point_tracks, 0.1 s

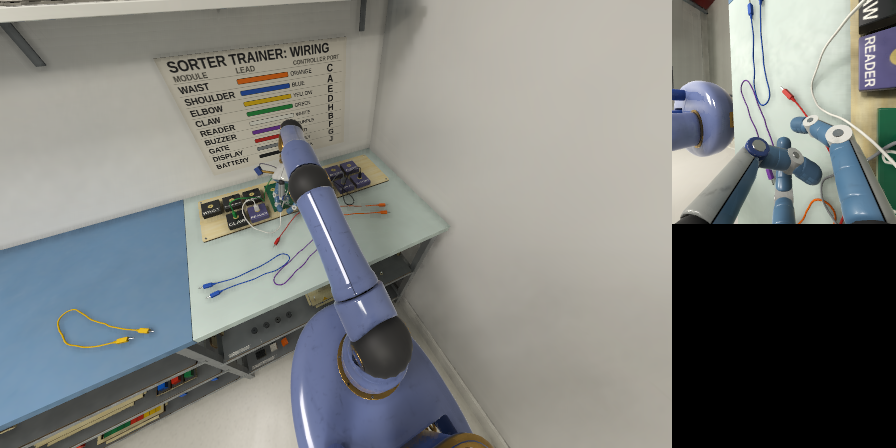R -179 -51 764, -14 97 18, 17 -16 97, 26, tips 0 29 103, 15 9 146, -15 9 147. Base. Camera 653, 0 -64 -77
0: (286.2, 172.2, 0.742)
1: (279.8, 208.6, 0.741)
2: (285.2, 207.3, 0.786)
3: (0.000, 0.029, 0.103)
4: (0.015, 0.009, 0.146)
5: (-0.015, 0.009, 0.147)
base: (0.000, 0.000, 0.000)

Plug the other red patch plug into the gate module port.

0: (286.6, 181.7, 0.761)
1: (276.6, 216.2, 0.749)
2: (282.6, 216.1, 0.794)
3: (0.000, 0.028, 0.102)
4: (0.014, 0.009, 0.146)
